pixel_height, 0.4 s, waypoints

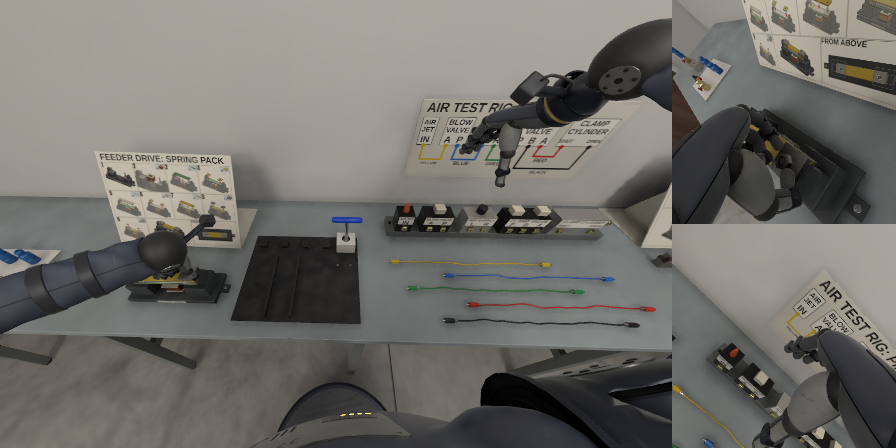R 301 262 399, 0 100 0, -18 0 98, 96, tips 15 -12 123, 21 106 124, 4 106 125, -13 107 122, -28 104 102. L -395 531 298, 1 100 1, 88 0 -48, 13, tips 17 -27 106, 17 -67 108, 7 -43 74, -10 -40 66, -22 -39 59. Base. Camera 620, 0 75 66, 100 0 0

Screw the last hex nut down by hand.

R481163357t500500500 L186272089498460501491t500497500i501509500m500500500r500500500l500500500 B500500500
